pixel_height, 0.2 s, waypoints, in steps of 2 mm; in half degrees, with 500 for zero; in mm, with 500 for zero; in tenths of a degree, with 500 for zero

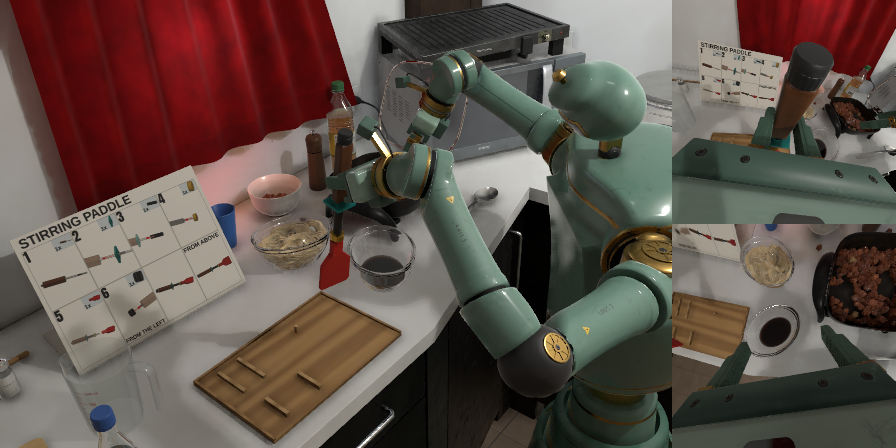R 100 607 1293, -47 87 14, 31 1 95, 98. L -32 499 987, -60 35 72, 77 2 64, 26. Base. Camera 1801, -4 51 86, 100 8 0

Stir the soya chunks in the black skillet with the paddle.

R404154597 L340178651500500500474 B496491552
